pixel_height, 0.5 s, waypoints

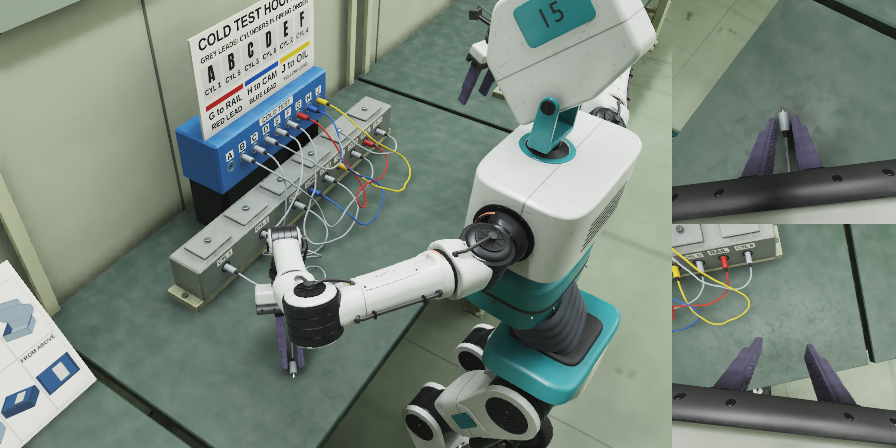R 369 842 1411, -15 97 20, 81 0 59, 64. L -73 1082 752, 6 89 -45, -99 0 -13, 22. Base. Camera 1103, 1 68 73, 100 -1 0

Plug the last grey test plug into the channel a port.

R473093261500500500501 L292363016500500500478 B500500500
